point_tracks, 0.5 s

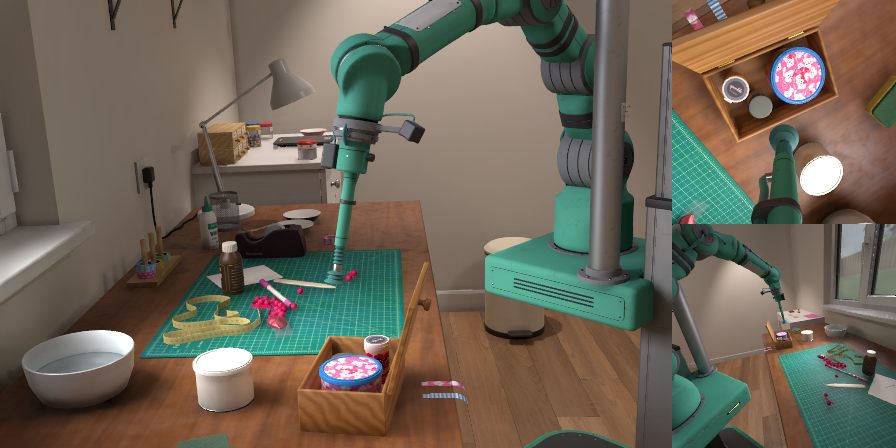R -1 85 1129, -14 99 8, -40 2 -91, 40. Camera 535, -5 -97 -25
0: (346.0, 199.6, 1.119)
1: (342.5, 279.6, 1.157)
2: (325.8, 283.3, 1.102)

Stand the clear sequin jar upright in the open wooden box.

0: (349.0, 168.2, 1.111)
1: (335.5, 251.3, 1.136)
2: (319.2, 247.7, 1.081)
